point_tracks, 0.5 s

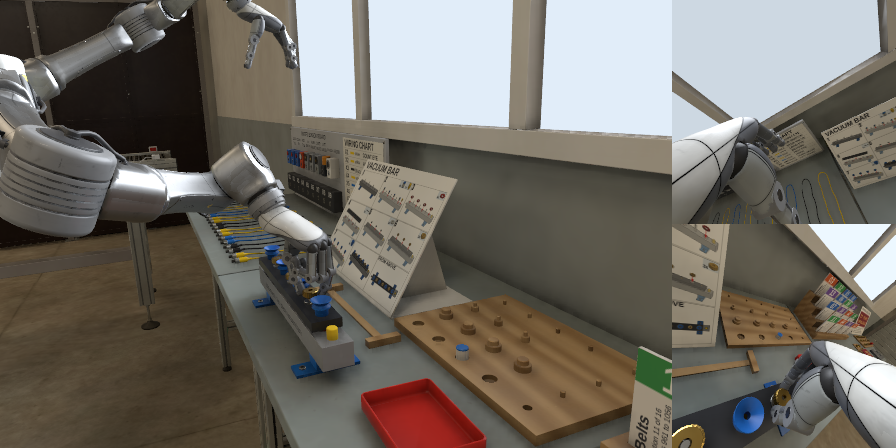R -44 111 869, 5 97 24, 88 7 -48, 10, tips 16 33 134, 17 72 135, 7 47 78, -11 43 69. L -163 -405 1278, 4 97 24, -84 17 -51, 104, tips 9 10 133, 25 -112 135, 6 -113 135, -11 -113 131. Camera 415, -5 -97 -24
0: (304.7, 219.8, 0.840)
1: (301.6, 286.7, 0.876)
2: (316.7, 289.1, 0.862)
3: (0.016, 0.033, 0.134)
4: (0.017, 0.072, 0.135)
5: (0.007, 0.047, 0.078)
6: (-0.011, 0.043, 0.069)
10: (266.6, 11.0, 1.249)
11: (247.5, 62.1, 1.246)
12: (292.0, 61.9, 1.310)
13: (0.009, 0.010, 0.133)
14: (0.025, -0.112, 0.135)
15: (0.006, -0.113, 0.135)
16: (-0.011, -0.113, 0.131)

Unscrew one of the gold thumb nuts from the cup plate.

0: (305.3, 220.2, 0.840)
1: (303.8, 288.4, 0.869)
2: (315.4, 288.2, 0.868)
3: (0.016, 0.044, 0.131)
4: (0.018, 0.061, 0.133)
5: (0.007, 0.047, 0.072)
6: (-0.011, 0.044, 0.064)
10: (266.5, 10.9, 1.249)
11: (247.4, 62.1, 1.246)
12: (292.0, 61.9, 1.310)
